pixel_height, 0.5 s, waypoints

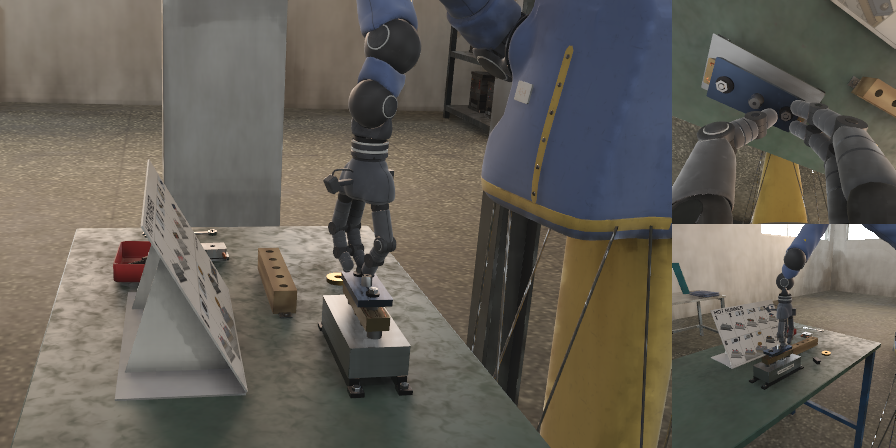R 67 449 1294, 0 100 0, -58 0 82, 16, tips 0 -20 176, 15 18 178, -15 19 178. Base. Camera 604, 2 29 96, 100 -5 0

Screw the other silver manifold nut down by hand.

R361260155500379500499t500501500i500499500m500498499 B500500500
